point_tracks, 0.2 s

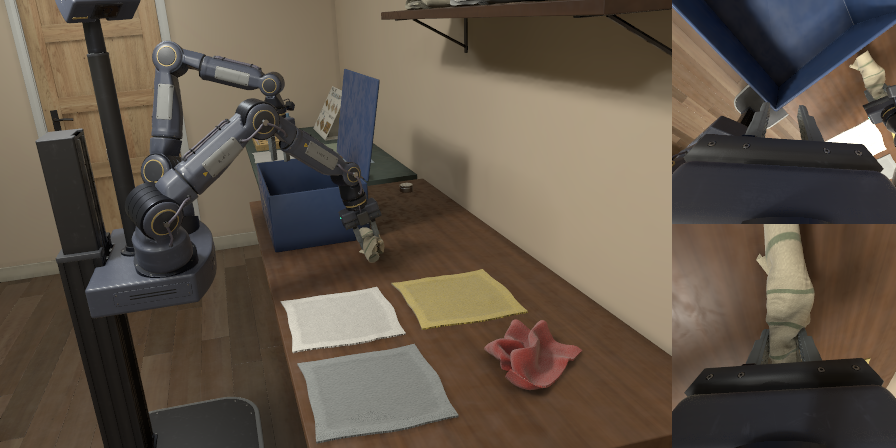R 100 54 1756, 33 87 37, 92 -38 8, 38. L -173 -209 1859, 8 94 33, 84 11 -53, 40. Base. Camera 711, -8 -94 -33
0: (356.2, 205.3, 1.712)
1: (360.2, 245.0, 1.754)
2: (378.1, 237.5, 1.758)
10: (275.0, 117.5, 1.820)
11: (287.1, 156.5, 1.843)
12: (272.0, 155.5, 1.875)
base: (0.000, 0.000, 0.000)

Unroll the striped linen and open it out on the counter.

0: (348.6, 205.2, 1.705)
1: (357.6, 243.8, 1.748)
2: (373.6, 235.2, 1.750)
10: (275.0, 117.5, 1.819)
11: (287.1, 156.5, 1.843)
12: (272.0, 155.5, 1.875)
